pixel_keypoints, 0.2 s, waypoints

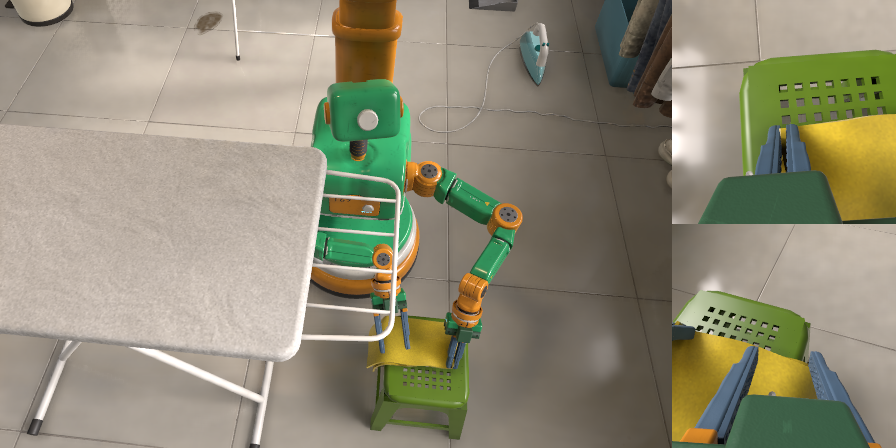R 143 298 1304, 14 97 20, -99 15 -2, 50. L 289 346 1326, -11 88 46, -99 -13 2, 4. Camera 1574, -1 -55 -84

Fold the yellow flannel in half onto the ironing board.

R547621492571682496543693493 L647638498632695498638697498
